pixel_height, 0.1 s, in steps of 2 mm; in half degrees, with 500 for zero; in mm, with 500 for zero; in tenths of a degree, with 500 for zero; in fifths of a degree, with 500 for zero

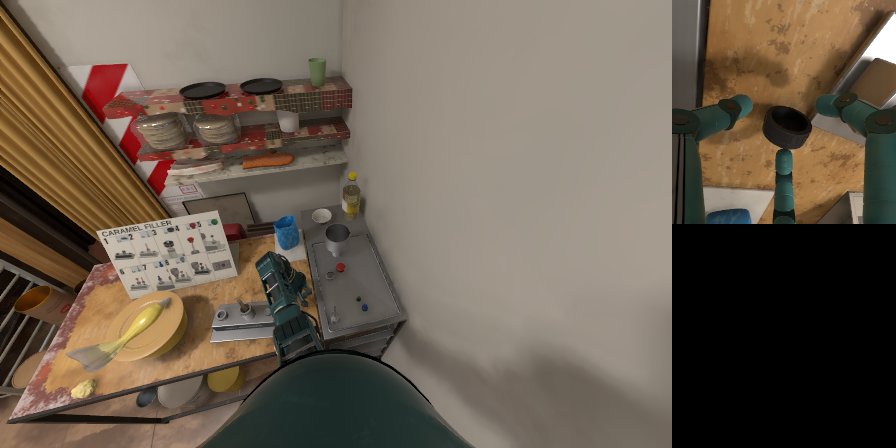R -169 838 372, -14 99 -1, -99 -14 -6, 66, tips 0 -41 153, 36 21 152, -36 21 152. Base. Head 0 48. Camera 1733, 0 74 67, 100 0 0

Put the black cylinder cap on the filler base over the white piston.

R292298445500500500501t500500500i499499500m500500500 B500500500
